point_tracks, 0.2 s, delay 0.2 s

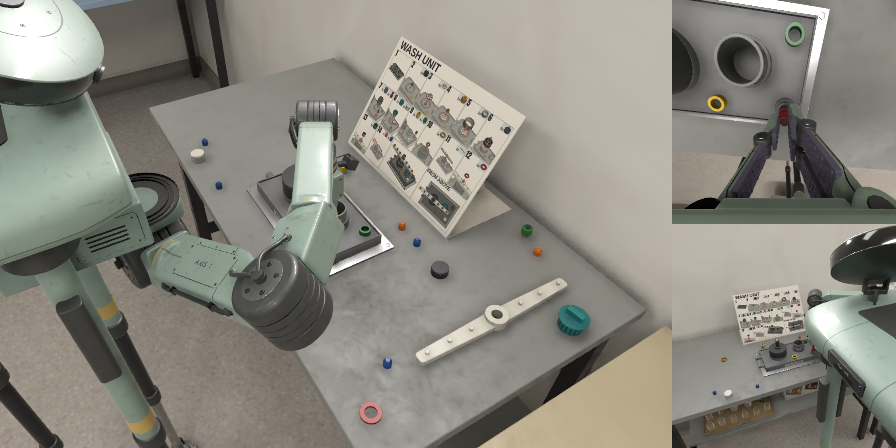R -29 5 1046, 1 72 69, 60 55 -58, 10. Base. Camera 824, 0 -72 -69
0: (318.5, 178.4, 0.963)
1: (315.8, 221.4, 1.055)
2: (324.6, 229.8, 1.037)
base: (0.000, 0.000, 0.000)

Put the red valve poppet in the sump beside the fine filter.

0: (318.1, 179.6, 0.966)
1: (316.5, 223.3, 1.056)
2: (324.2, 230.5, 1.041)
